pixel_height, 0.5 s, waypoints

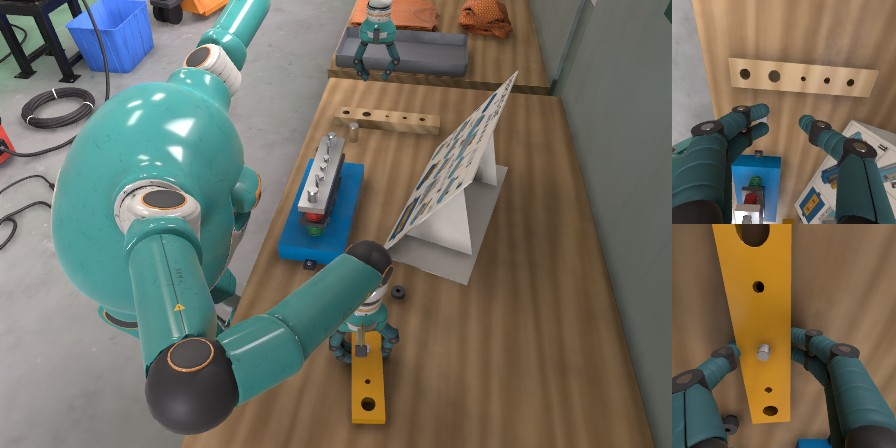R 27 766 438, -5 100 -2, -100 -6 -1, 47, tips 0 -53 145, 12 12 147, -12 11 147. L 97 612 1161, 0 100 0, 99 0 -16, 32, tips 0 25 145, 12 -24 146, -12 -24 147. Base. Camera 784, -1 71 70, 100 1 0

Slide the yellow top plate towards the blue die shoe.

R335326017502466501485t500541493i500471484m500471484 L374073172500500500499t500500500i500500500m500500500 B500500500
